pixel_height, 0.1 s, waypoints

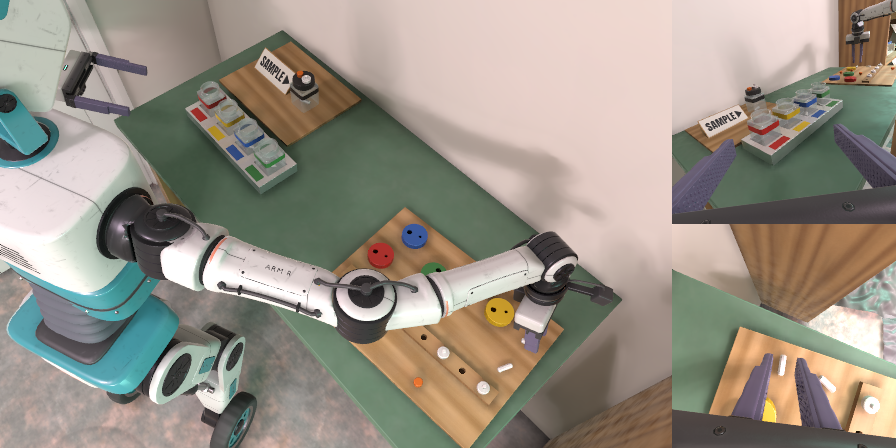R 377 942 344, 20 97 -14, -56 0 -83, 29. L -489 878 940, 97 21 -10, -10 0 -100, 128. Base. Camera 996, 0 84 54, 100 0 0

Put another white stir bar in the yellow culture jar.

R534338045500500499500 L132089118 B500500501
